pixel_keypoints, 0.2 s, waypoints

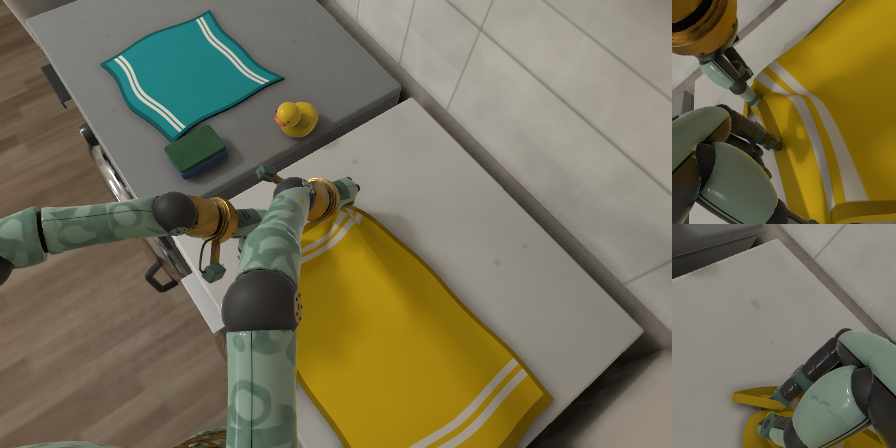R -1 -28 788, -10 37 92, 82 -50 29, 0, tips 12 24 103, 15 35 102, 5 38 53. L -113 41 744, 5 55 83, -80 52 -29, 53, tips 13 5 104, 13 -84 105, 5 -37 62. Camera 710, 6 -44 -90

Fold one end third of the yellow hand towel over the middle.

R506429502494479502503471502t505534484i507472478m500500500 L421477503414557502454520503t499501500i500499500m500500500
